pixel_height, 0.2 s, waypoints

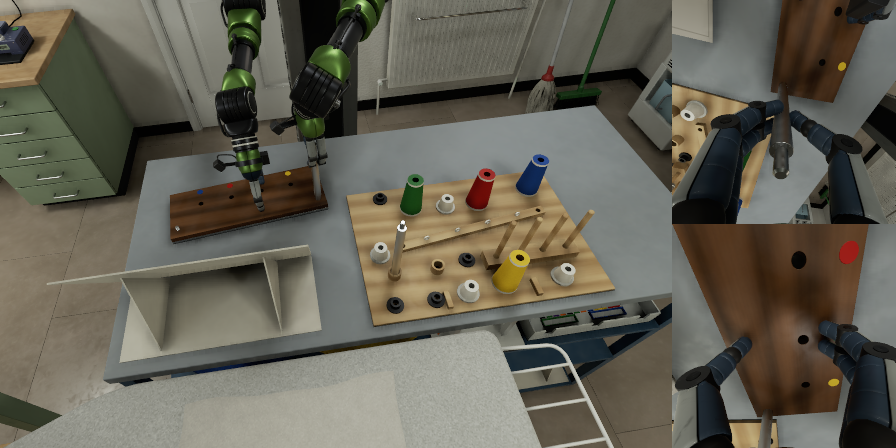R -229 776 689, 0 100 0, -22 0 98, 73, tips 0 -45 145, 12 45 146, -12 46 146. L -76 646 682, -1 100 0, -34 0 94, 5, tips 0 13 144, 12 -9 146, -12 -10 146. Base. Camera 813, -3 80 60, 100 4 0

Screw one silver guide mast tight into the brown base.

R258193032500500500499t500500500i500499500m500499500 L313156168500500499495t500489495i500508496m500509496 B500500500
